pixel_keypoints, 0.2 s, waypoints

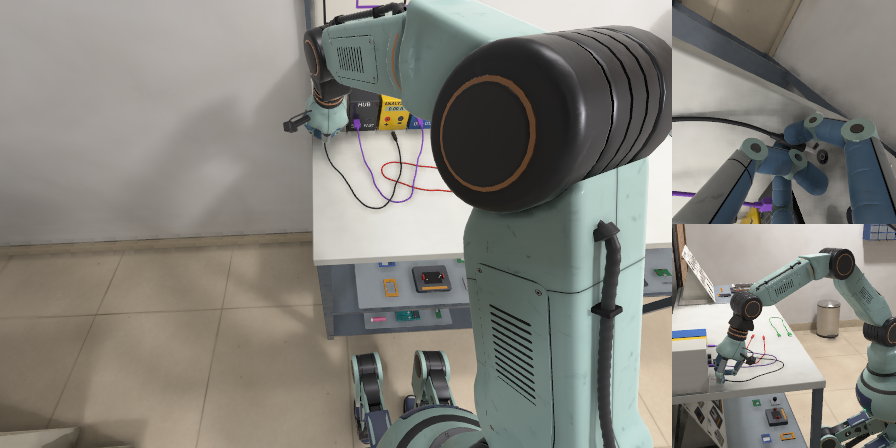R -30 -214 662, -10 24 97, -6 -97 23, 16, tips 0 28 100, 10 3 130, -9 3 130. Base. Camera 451, 0 -55 -84

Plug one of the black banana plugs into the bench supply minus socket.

R490320496487374499487363494t500500500i485499490m515499490
